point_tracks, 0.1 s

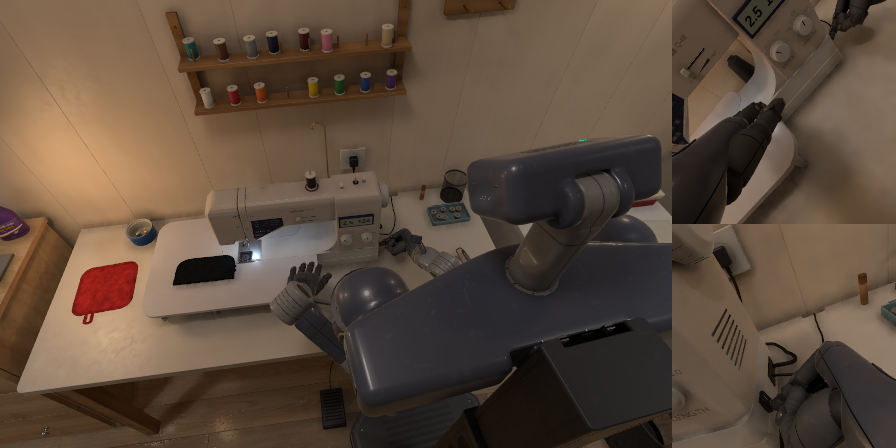R 150 64 1188, -79 20 58, 27 -74 61, 0, tips 21 44 80, 17 47 124, 6 43 74, -10 40 66, -22 39 60. L -66 205 983, -1 63 77, -10 77 -63, 29, tips 56 -104 74, 27 -143 96, 4 -153 102, -18 -145 98, -40 -123 85. Base. Camera 1749, -4 -64 -77
0: (416.5, 236.6, 1.118)
1: (381.5, 245.6, 1.181)
2: (382.6, 240.7, 1.194)
3: (0.021, 0.044, 0.080)
4: (0.017, 0.047, 0.124)
5: (0.006, 0.043, 0.074)
6: (-0.010, 0.040, 0.066)
7: (-0.022, 0.039, 0.060)
10: (308.1, 276.9, 0.890)
11: (308.7, 309.1, 0.967)
12: (311.3, 292.4, 0.999)
13: (0.056, -0.104, 0.074)
14: (0.027, -0.143, 0.096)
15: (0.004, -0.153, 0.102)
16: (-0.018, -0.145, 0.098)
17: (-0.040, -0.123, 0.085)
base: (0.000, 0.000, 0.000)

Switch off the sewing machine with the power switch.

0: (415.2, 236.8, 1.117)
1: (380.2, 245.8, 1.181)
2: (381.4, 240.9, 1.193)
4: (0.017, 0.048, 0.124)
5: (0.007, 0.044, 0.074)
10: (308.1, 276.9, 0.891)
11: (308.7, 309.0, 0.968)
12: (311.3, 292.5, 0.999)
14: (0.027, -0.144, 0.097)
15: (0.005, -0.153, 0.102)
17: (-0.040, -0.122, 0.085)
